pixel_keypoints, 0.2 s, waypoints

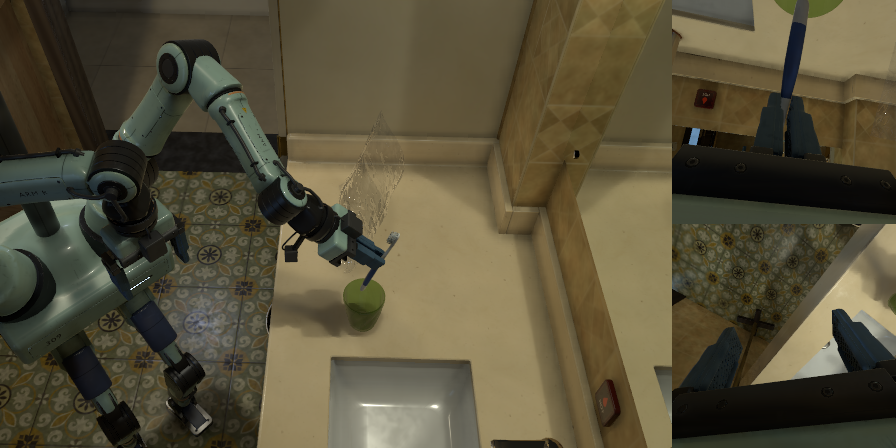R -288 74 1013, -1 64 77, 73 -52 45, 94. L 73 63 1183, 72 46 52, 3 -77 64, 10. Camera 1961, 1 -64 -77

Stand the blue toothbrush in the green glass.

R301496500 L492518516537554515537569518
